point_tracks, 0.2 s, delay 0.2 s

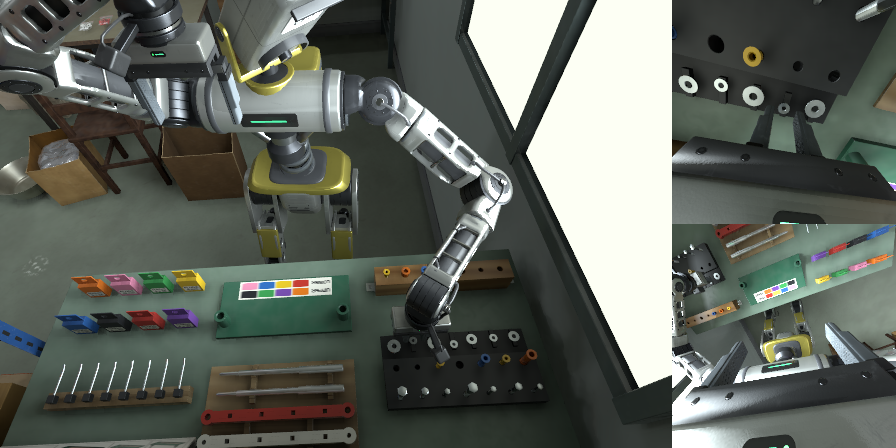R -206 -162 552, 6 59 81, -100 -2 9, 110. L 176 252 842, 6 58 81, -100 8 2, 28. Base. Camera 881, -6 -59 -81
0: (159.0, 31.9, 0.455)
1: (237.9, 112.8, 0.546)
2: (153.1, 113.7, 0.558)
10: (420.1, 314.5, 0.744)
11: (402.8, 335.6, 0.842)
12: (424.1, 334.1, 0.841)
base: (0.000, 0.000, 0.000)

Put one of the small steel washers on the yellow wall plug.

0: (159.1, 32.0, 0.455)
1: (237.9, 112.9, 0.546)
2: (153.1, 113.7, 0.558)
10: (420.0, 315.8, 0.746)
11: (402.8, 336.9, 0.844)
12: (424.1, 335.4, 0.843)
